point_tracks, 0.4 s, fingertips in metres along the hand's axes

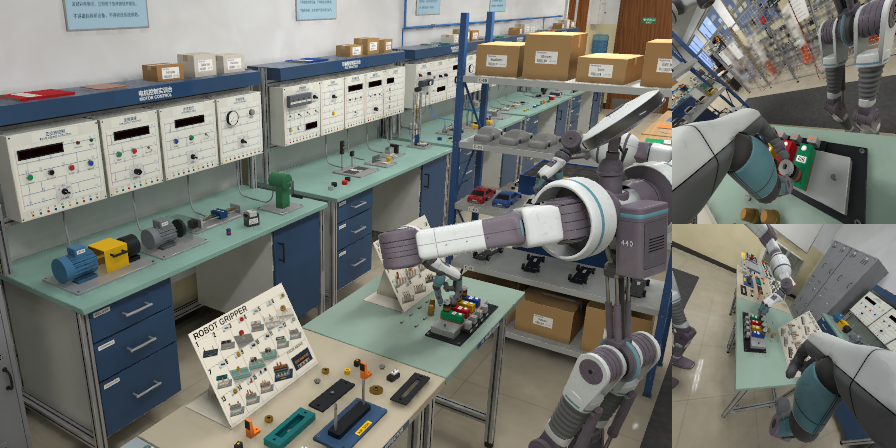R 883 -111 2634, 0 94 34, -93 12 -34, 22, tips 24 29 133, 25 88 135, 9 54 92. L 415 281 2345, 1 94 34, -98 7 -17, 13, tips 17 -34 153, 28 -81 155, 9 -54 87. Base. Camera 1169, 0 -94 -34
0: (549.1, 168.8, 2.594)
1: (549.8, 196.1, 2.641)
2: (541.6, 197.1, 2.627)
3 thumb: (0.024, 0.029, 0.133)
4 index: (0.025, 0.088, 0.135)
5 middle: (0.009, 0.054, 0.092)
10: (447.9, 269.0, 2.304)
11: (442.0, 298.8, 2.342)
12: (450.4, 298.0, 2.348)
13 thumb: (0.017, -0.034, 0.153)
14 index: (0.028, -0.081, 0.155)
15 middle: (0.009, -0.054, 0.087)
base: (0.000, 0.000, 0.000)

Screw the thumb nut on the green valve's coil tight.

3 thumb: (0.025, 0.029, 0.133)
10: (448.0, 269.0, 2.304)
11: (443.7, 298.7, 2.343)
12: (448.8, 298.2, 2.346)
13 thumb: (0.021, -0.052, 0.150)
14 index: (0.026, -0.063, 0.151)
